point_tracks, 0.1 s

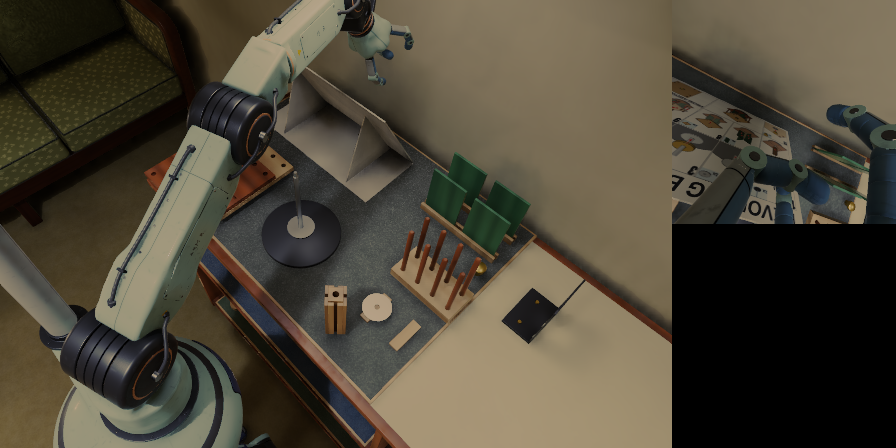R 113 -380 1121, 42 13 90, 69 60 -40, 76, tips 0 29 102, 47 27 147, -47 27 146. Base. Camera 1876, 0 -56 -83
0: (365.5, 30.4, 1.013)
1: (369.5, 46.2, 1.141)
2: (400.1, 65.8, 1.102)
3: (0.000, 0.029, 0.102)
4: (0.047, 0.027, 0.147)
5: (-0.047, 0.027, 0.146)
base: (0.000, 0.000, 0.000)

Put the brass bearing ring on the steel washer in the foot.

0: (348.3, 29.8, 1.008)
1: (355.1, 46.4, 1.135)
2: (387.2, 62.5, 1.094)
4: (0.047, 0.028, 0.146)
